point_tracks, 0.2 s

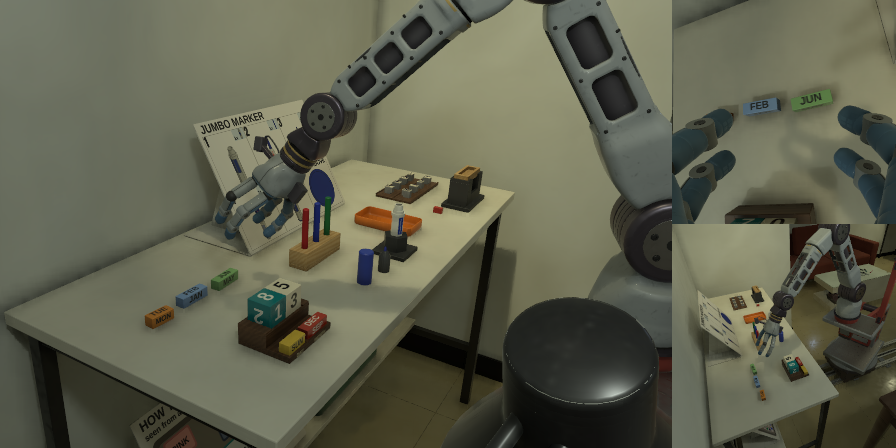R -161 0 1032, -60 70 40, 55 -1 84, 78, tips 18 -46 146, 18 49 147, -18 49 147, -18 -49 147. Base. Camera 536, 5 -93 -37
0: (282.7, 174.1, 0.985)
1: (225.5, 223.3, 0.991)
2: (262.8, 222.9, 1.073)
3: (0.018, -0.046, 0.146)
4: (0.018, 0.049, 0.147)
5: (-0.018, 0.049, 0.147)
6: (-0.018, -0.049, 0.147)
base: (0.000, 0.000, 0.000)

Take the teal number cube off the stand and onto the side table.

0: (286.9, 174.6, 0.985)
1: (233.0, 225.3, 0.990)
2: (260.3, 223.4, 1.063)
3: (0.018, -0.039, 0.146)
4: (0.018, 0.038, 0.147)
5: (-0.018, 0.038, 0.147)
6: (-0.018, -0.037, 0.147)
